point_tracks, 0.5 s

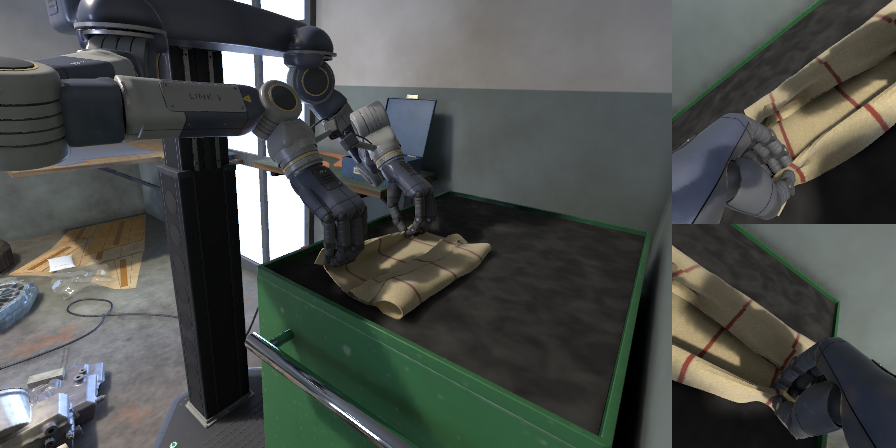R 11 45 566, 4 92 40, 75 24 -61, 0, tips 16 45 121, 21 57 125, 4 54 123, -12 51 121, -28 53 109. L 139 12 736, -3 96 26, -75 -20 63, 2, tips 17 -44 118, 20 -59 122, 4 -64 123, -12 -65 121, -28 -67 109. Base. Camera 1233, 3 -94 -34
0: (339.3, 177.1, 0.518)
1: (336.9, 250.5, 0.572)
2: (346.9, 254.2, 0.560)
3: (0.016, 0.045, 0.121)
4: (0.021, 0.057, 0.125)
5: (0.004, 0.054, 0.123)
6: (-0.012, 0.051, 0.121)
7: (-0.028, 0.053, 0.109)
10: (409.7, 168.8, 0.705)
11: (399.7, 227.7, 0.743)
12: (409.4, 230.0, 0.729)
13: (0.017, -0.044, 0.118)
14: (0.020, -0.059, 0.122)
15: (0.004, -0.064, 0.123)
16: (-0.012, -0.065, 0.121)
17: (-0.028, -0.067, 0.109)
base: (0.000, 0.000, 0.000)

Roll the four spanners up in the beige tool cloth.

0: (339.4, 177.2, 0.518)
1: (337.0, 250.6, 0.572)
2: (347.0, 254.3, 0.560)
3: (0.017, 0.056, 0.116)
4: (0.021, 0.047, 0.121)
5: (0.004, 0.052, 0.122)
10: (413.1, 169.3, 0.700)
11: (403.2, 228.7, 0.738)
12: (412.0, 230.8, 0.726)
13: (0.017, -0.051, 0.117)
14: (0.021, -0.053, 0.122)
15: (0.004, -0.057, 0.123)
16: (-0.012, -0.059, 0.121)
17: (-0.028, -0.061, 0.109)
